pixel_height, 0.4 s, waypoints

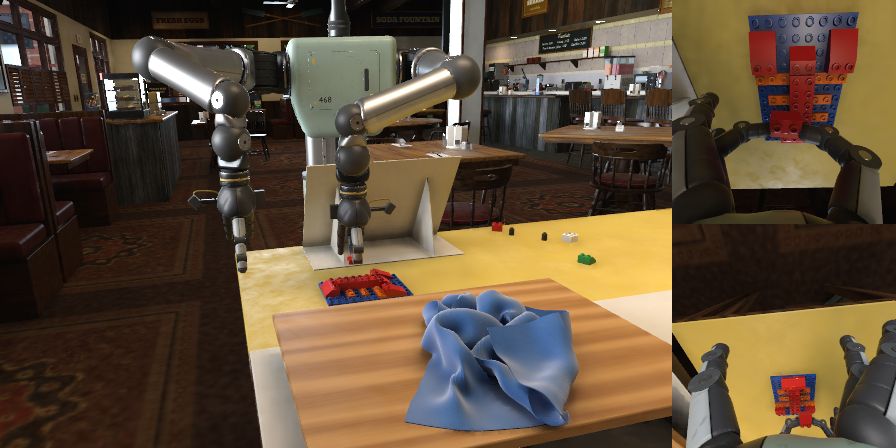R -210 328 996, 0 100 0, -21 0 98, 126, tips 0 -76 145, 23 102 129, 0 73 147, -23 102 129. L 30 380 1083, 0 100 1, 11 1 -99, 26, tips 0 24 128, 23 -79 144, 0 -20 130, -23 -79 145. Base. Camera 450, -1 26 97, 100 3 0

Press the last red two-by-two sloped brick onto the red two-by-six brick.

R240252122500500500500t500501500i500500500m500500500r500500500 L342267059499490500485t500491496i500500500m500514493r500500500 B500500500
